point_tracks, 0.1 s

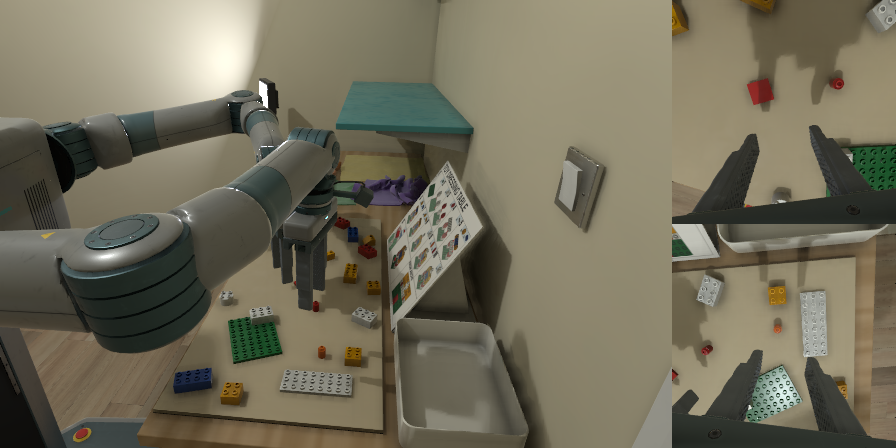R -43 123 745, -3 90 43, -31 40 -86, 52. L -125 108 971, 0 90 43, 40 40 -83, 61. Base. Camera 1384, 2 -90 -44
0: (311.2, 232.1, 0.694)
1: (318.1, 281.3, 0.776)
2: (303.6, 303.1, 0.715)
10: (278.7, 222.7, 0.919)
11: (286.8, 277.8, 0.937)
12: (276.7, 260.8, 1.005)
base: (0.000, 0.000, 0.000)

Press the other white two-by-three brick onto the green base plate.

0: (335.9, 241.7, 0.756)
1: (342.2, 286.6, 0.837)
2: (326.6, 306.2, 0.778)
10: (292.0, 208.9, 0.983)
11: (302.6, 259.8, 1.005)
12: (289.8, 245.4, 1.070)
